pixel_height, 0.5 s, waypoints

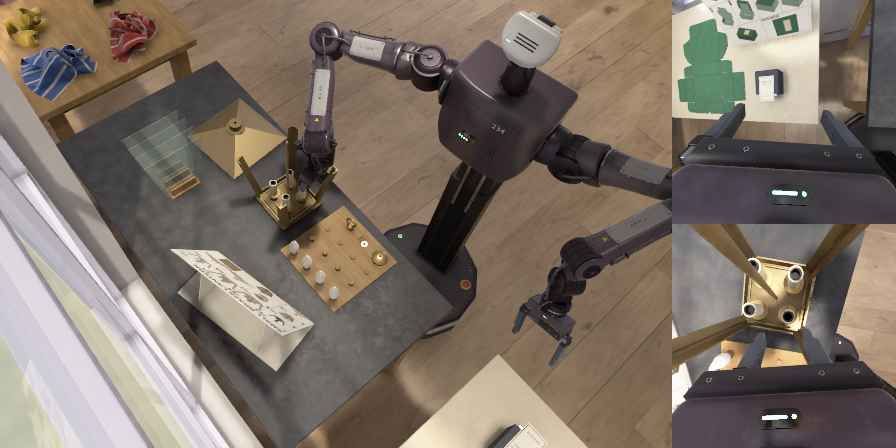R 9 1560 999, -21 97 14, 58 1 81, 52. L 589 1327 392, -10 88 -46, -52 35 78, 110. Base. Camera 1725, 6 88 48, 100 -7 0

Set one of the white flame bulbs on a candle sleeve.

R317219191490484482500 L534344397500500500500 B500500500
